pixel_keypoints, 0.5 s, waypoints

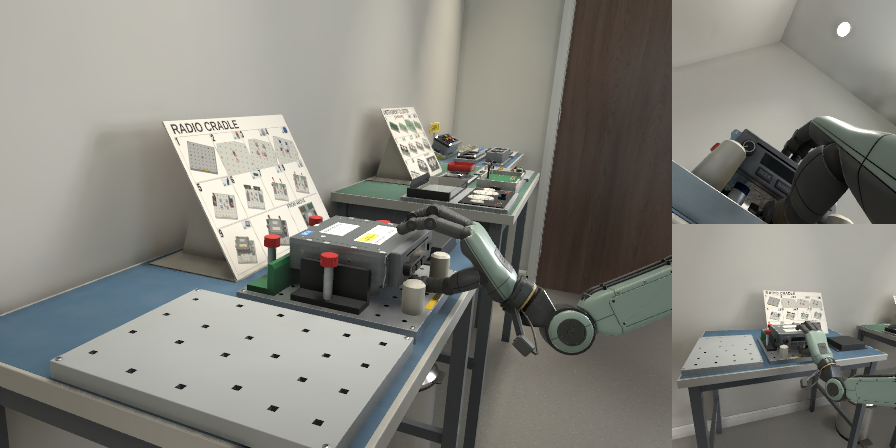R 119 48 875, -93 2 37, -10 -98 -20, 66, tips 19 13 148, 27 99 150, 5 98 150, -16 99 145. Base. Camera 1157, 5 -97 -24

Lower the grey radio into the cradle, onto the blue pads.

R706553459625589461622514462t500500500m500501500r500500500 B499500500
